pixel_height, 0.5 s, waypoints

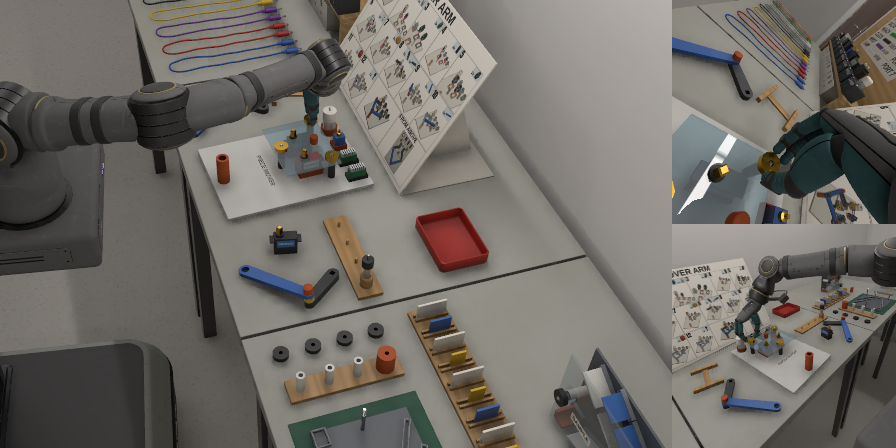R -6 1060 1355, 0 100 -1, -11 1 99, 21, tips 13 20 104, 17 56 106, 3 52 106. Camera 1134, 3 71 71, 100 -4 0

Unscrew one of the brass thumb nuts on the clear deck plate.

R310114072500613499515t500495500i500508499m500512499
